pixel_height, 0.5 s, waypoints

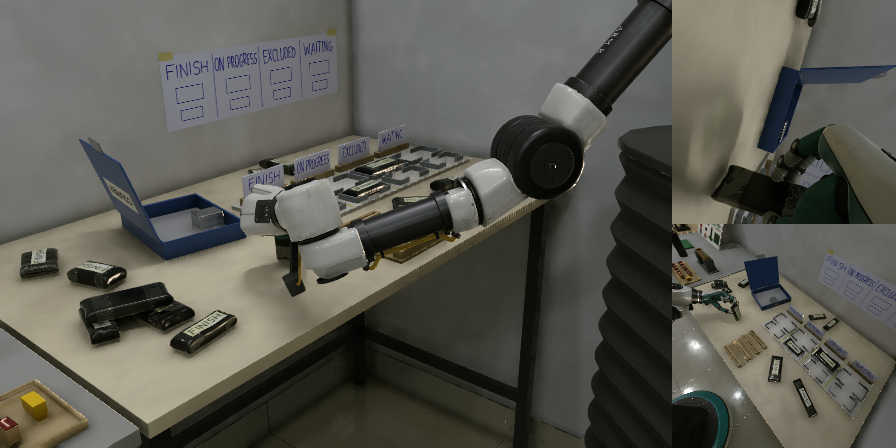R -99 404 1021, 24 45 86, -96 0 27, 30, tips 15 23 124, 24 66 125, 7 71 126, -10 43 56, -22 42 51. Base. Camera 476, -1 37 93, 100 3 0

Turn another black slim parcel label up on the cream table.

R282230065497500502485t501521495i499496499m499486495r500500500l501499501 B500500500
